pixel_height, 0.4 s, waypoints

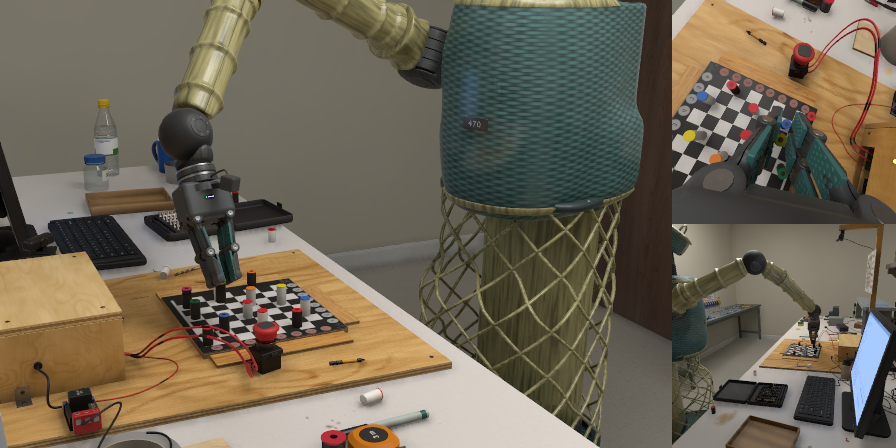R -173 459 1259, 28 87 -40, -83 1 -56, 16. Camera 562, 0 29 96, 100 -1 0

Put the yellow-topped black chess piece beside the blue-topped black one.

R219274101499501501495
